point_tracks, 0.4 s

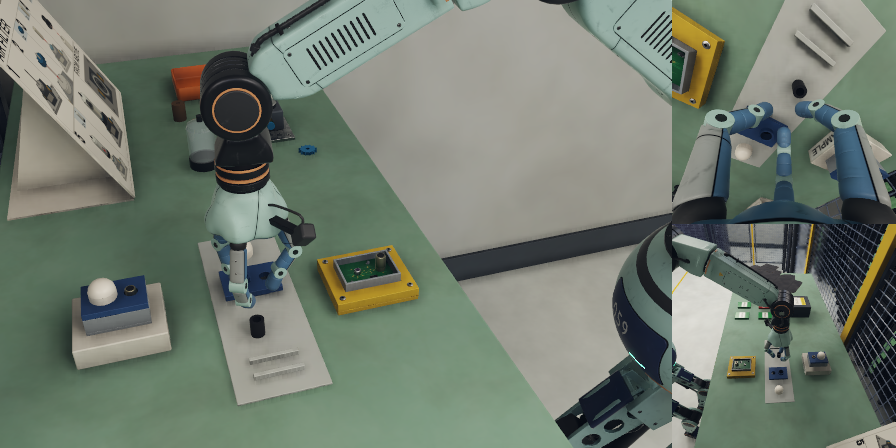R -102 74 890, 1 82 57, -94 20 -28, 30, tips 0 -23 146, 21 11 146, -20 12 147. Base. Camera 620, -1 -82 -57
0: (244.4, 201.3, 0.822)
1: (271.8, 279.0, 0.897)
2: (231.9, 288.1, 0.883)
3: (0.000, -0.023, 0.146)
4: (0.021, 0.011, 0.146)
5: (-0.020, 0.012, 0.147)
base: (0.000, 0.000, 0.000)

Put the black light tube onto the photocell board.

0: (246.9, 203.3, 0.814)
1: (274.1, 281.5, 0.889)
2: (233.8, 290.7, 0.875)
5: (-0.020, 0.011, 0.147)
